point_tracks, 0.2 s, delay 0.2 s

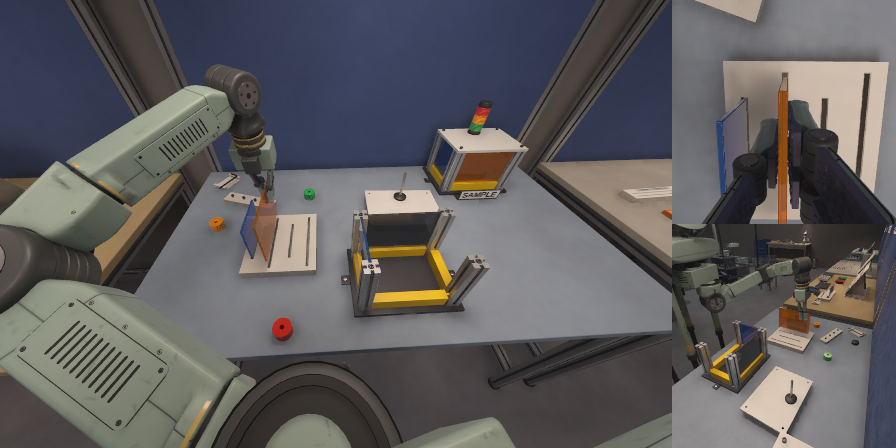R -179 -81 582, -1 61 79, 100 -4 4, 4. Base. Camera 500, 0 -71 -70
0: (253.3, 152.3, 0.487)
1: (261.5, 192.1, 0.582)
2: (271.0, 191.8, 0.583)
base: (0.000, 0.000, 0.000)

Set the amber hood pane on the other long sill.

0: (259.9, 148.1, 0.466)
1: (268.9, 189.8, 0.562)
2: (276.8, 190.0, 0.561)
